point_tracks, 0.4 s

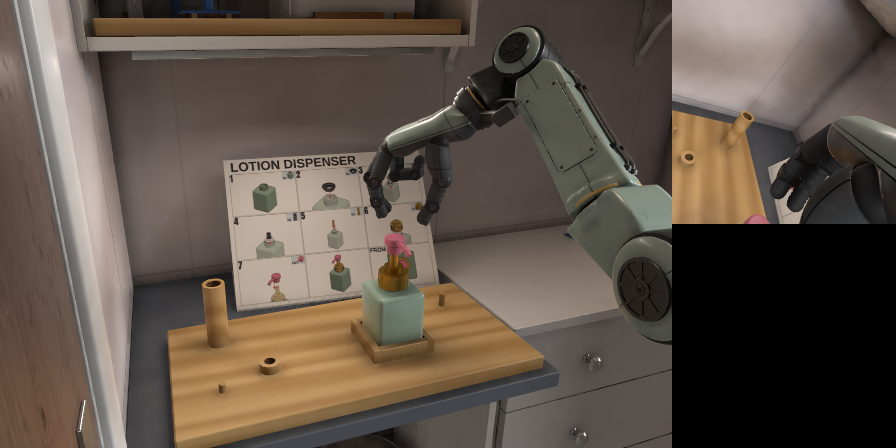R 102 -22 781, -11 91 39, -94 -22 26, 42, tips 19 25 149, 31 86 150, 8 86 150, -13 51 73. Base. Camera 497, -1 -94 -34
0: (416.5, 129.2, 0.735)
1: (423.0, 212.5, 0.773)
2: (383.1, 203.6, 0.789)
3: (0.019, 0.025, 0.149)
4: (0.031, 0.086, 0.150)
5: (0.008, 0.086, 0.150)
6: (-0.013, 0.051, 0.073)
base: (0.000, 0.000, 0.000)

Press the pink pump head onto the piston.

0: (462.4, 108.6, 0.702)
1: (466.8, 197.6, 0.737)
2: (426.7, 185.7, 0.767)
4: (0.031, 0.087, 0.150)
6: (-0.013, 0.048, 0.079)
